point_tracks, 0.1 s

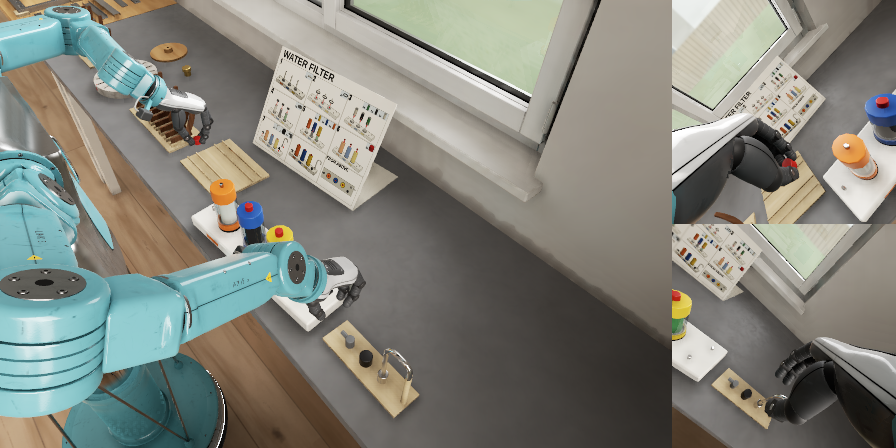R -6 133 811, 0 69 73, 78 -46 43, 33, tips 15 23 124, 24 71 125, 6 71 126. L -320 -196 1132, 0 68 73, -82 42 -39, 8, tips 15 -35 124, 24 -56 125, 6 -60 125. Base. Camera 948, 0 -68 -73
0: (331.3, 257.6, 0.724)
1: (318.7, 312.8, 0.799)
2: (344.0, 295.7, 0.822)
3: (0.015, 0.023, 0.124)
4: (0.024, 0.071, 0.125)
5: (0.006, 0.071, 0.126)
10: (183.6, 91.3, 1.044)
11: (189.5, 139.4, 1.126)
12: (200.9, 135.2, 1.137)
13: (0.015, -0.035, 0.124)
14: (0.024, -0.056, 0.125)
15: (0.006, -0.060, 0.125)
base: (0.000, 0.000, 0.000)

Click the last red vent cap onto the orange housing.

0: (331.3, 257.5, 0.724)
1: (318.6, 312.8, 0.799)
2: (344.2, 295.6, 0.823)
3: (0.015, 0.022, 0.124)
10: (187.6, 99.1, 1.042)
11: (195.8, 146.2, 1.126)
12: (203.9, 143.0, 1.133)
13: (0.016, -0.046, 0.121)
14: (0.023, -0.051, 0.123)
15: (0.006, -0.054, 0.122)
